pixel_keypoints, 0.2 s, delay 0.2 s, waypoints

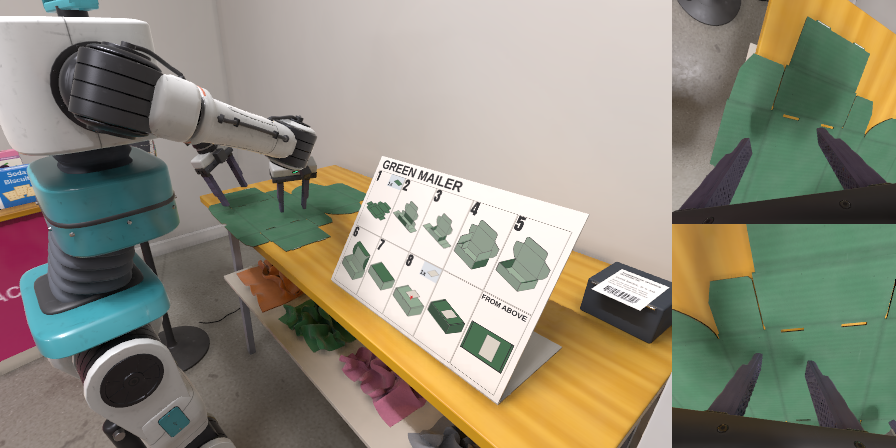R -135 -57 1187, -9 70 71, -95 16 -28, 60. L -332 -101 1239, 31 75 59, 42 -66 62, 90. Base. Camera 1264, -3 -91 -42

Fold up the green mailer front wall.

R454431508466472508443478508 L369430450405460441376492465 B500500500
